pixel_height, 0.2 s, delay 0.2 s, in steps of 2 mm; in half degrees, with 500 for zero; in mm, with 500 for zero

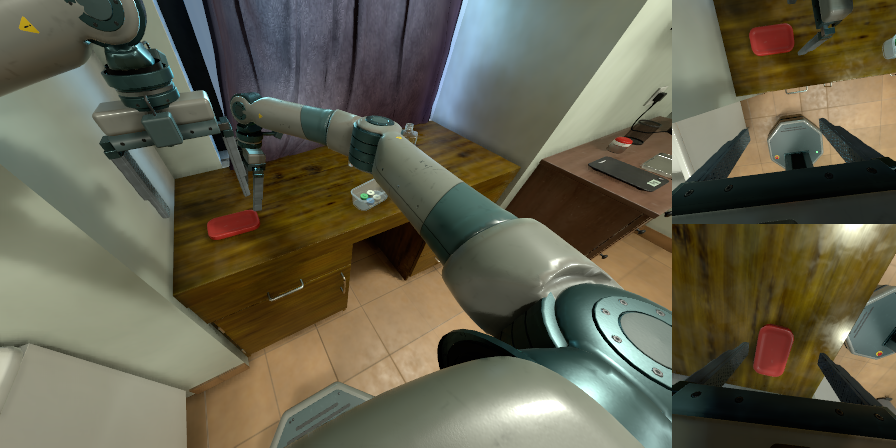R -276 462 569, -22 97 -13, 53 0 -85, 128. L -239 268 320, 0 100 0, 90 0 44, 128. Camera 1352, 0 73 69, 100 0 0

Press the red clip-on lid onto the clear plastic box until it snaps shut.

R235206421499511501500 L205197542500500500500
